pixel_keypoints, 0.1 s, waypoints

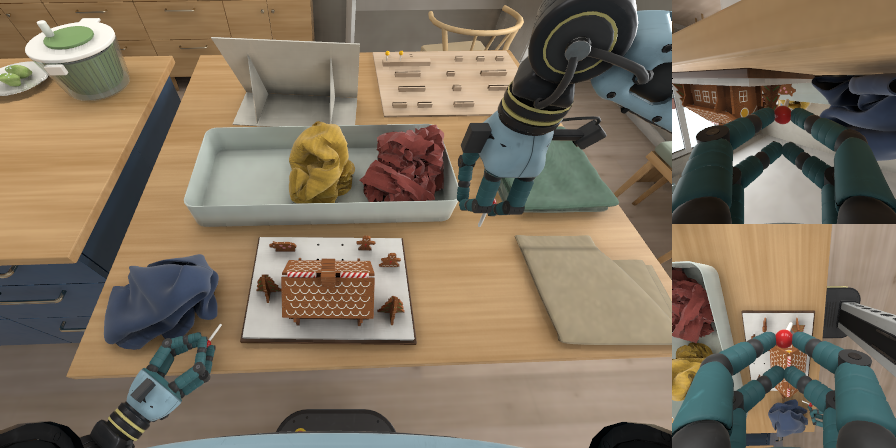R 197 -34 433, 0 57 82, 0 82 -57, 12, tips 19 -14 131, 19 15 131, -19 7 128, -19 -7 129. L -259 229 598, 51 -61 61, -86 -42 29, 13, tips 19 13 131, 19 -16 131, -19 -8 128, -19 6 128. Base. Head 0 55. Camera 687, 0 -57 -82

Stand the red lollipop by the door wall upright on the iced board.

R681357500638454492642471508t500507498i500490496m500498499r500502498 L310766499361673497369681503t500494498i500511496m500502499r500498499 B500500500 E496500
